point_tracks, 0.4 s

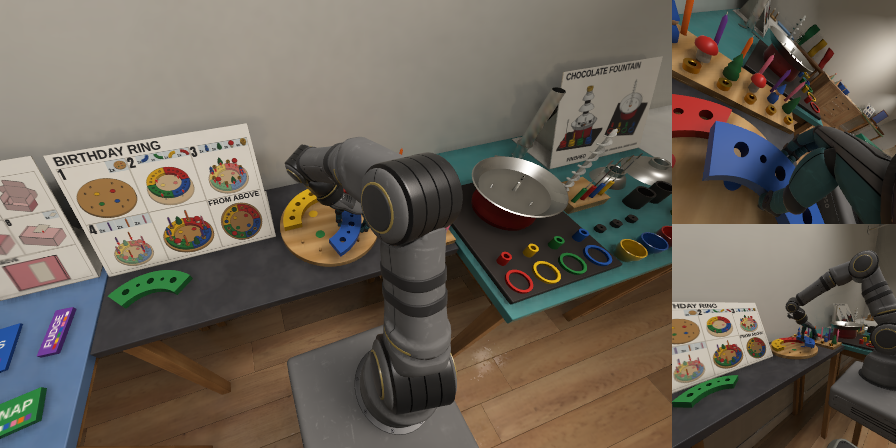R 41 1 701, 0 63 78, 98 15 -13, 44, tips 12 9 105, 17 66 105, 3 66 106. Base. Camera 617, 0 -63 -78
0: (353.4, 190.1, 0.608)
1: (338.8, 221.7, 0.705)
2: (363.4, 225.5, 0.697)
3: (0.012, 0.009, 0.105)
4: (0.017, 0.066, 0.105)
5: (0.003, 0.066, 0.106)
base: (0.000, 0.000, 0.000)

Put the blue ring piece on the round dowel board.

0: (368.9, 188.8, 0.618)
1: (355.9, 218.7, 0.718)
2: (373.4, 225.3, 0.704)
3: (0.013, 0.032, 0.101)
4: (0.017, 0.053, 0.102)
5: (0.003, 0.058, 0.103)
